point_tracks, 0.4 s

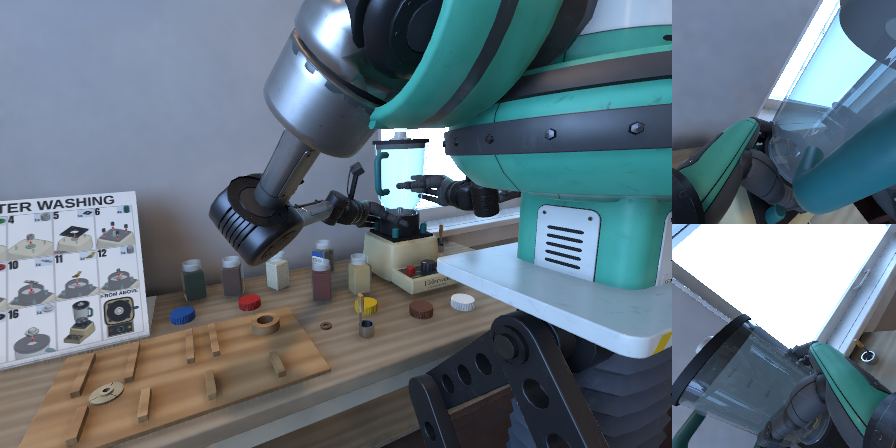R 188 -108 859, -88 -8 48, 48 -23 85, 96, tips 15 -20 120, 21 108 123, 5 108 124, -12 106 122, -28 105 101. L 164 -15 887, 93 30 21, 14 23 -96, 96, tips 14 10 123, 20 -105 124, 4 -103 126, -12 -101 122, -28 -105 101. Base. Camera 343, -3 -97 -24
0: (455.1, 182.9, 0.802)
1: (400.0, 184.7, 0.810)
2: (413.2, 179.2, 0.908)
3: (0.015, -0.020, 0.120)
4: (0.021, 0.108, 0.123)
5: (0.005, 0.108, 0.124)
6: (-0.012, 0.106, 0.122)
7: (-0.028, 0.105, 0.101)
10: (354.9, 203.2, 0.861)
11: (403.0, 222.2, 0.831)
12: (389.1, 212.9, 0.943)
13: (0.014, 0.010, 0.123)
14: (0.020, -0.105, 0.124)
15: (0.004, -0.103, 0.126)
16: (-0.012, -0.101, 0.122)
17: (-0.028, -0.105, 0.101)
base: (0.000, 0.000, 0.000)

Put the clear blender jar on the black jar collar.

0: (450.2, 184.8, 0.775)
1: (393.3, 184.9, 0.814)
2: (417.0, 179.8, 0.896)
3: (0.013, 0.014, 0.125)
4: (0.021, 0.069, 0.129)
5: (0.005, 0.098, 0.125)
6: (-0.011, 0.093, 0.124)
10: (355.5, 203.2, 0.861)
11: (402.7, 221.7, 0.837)
12: (390.2, 213.4, 0.937)
13: (0.016, -0.040, 0.123)
14: (0.020, -0.078, 0.129)
15: (0.004, -0.086, 0.126)
16: (-0.012, -0.092, 0.123)
17: (-0.028, -0.104, 0.102)
